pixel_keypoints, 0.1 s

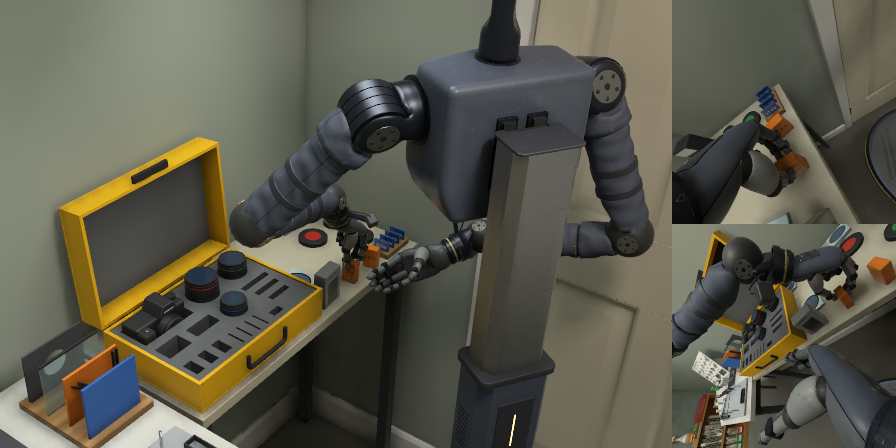R 120 114 1960, -62 48 -63, -69 7 72, 96, tips 15 -12 123, 21 106 124, 4 106 125, -13 107 122, -28 104 102. L 36 91 2198, -10 90 42, -54 31 -78, 15, tips 15 -32 124, 24 -62 125, 5 -63 125, -10 -40 60, -21 -40 54. Base. Camera 1290, 3 -85 -53

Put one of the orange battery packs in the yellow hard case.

R586537500t500500500i500500500m500500500r500500500 L519485499512555502516551496t503470487i497516494m500514493r500499497l500500499 B500500500
